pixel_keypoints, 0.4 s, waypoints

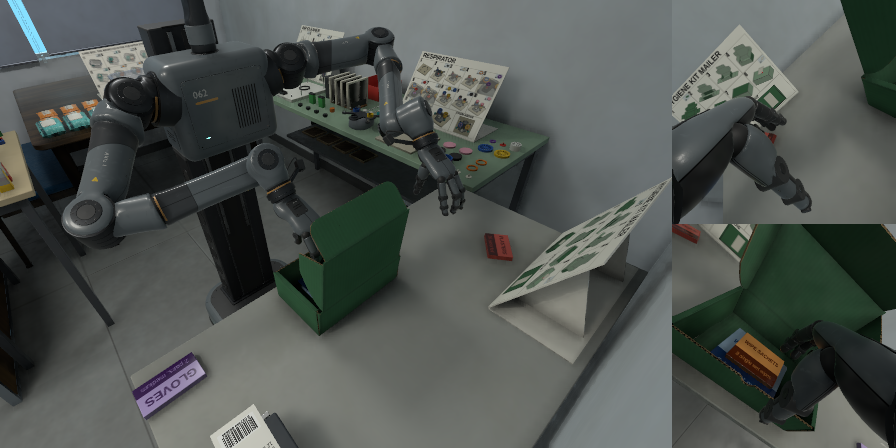R -56 57 813, 5 79 61, 71 41 -58, 82, tips 17 -3 124, 28 96 125, 6 97 125, -17 97 121. L 252 -63 912, 6 80 59, -54 -47 69, 96, tips 16 13 122, 29 -102 125, 6 -107 125, -18 -107 121. Base. Camera 1458, -4 -78 -62

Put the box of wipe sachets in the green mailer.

R397517400392566408428597412t500500500i500500500m500500500r500500500 L600399500579449500612477500t500500500i501496498m500500500r500500500 B500500500
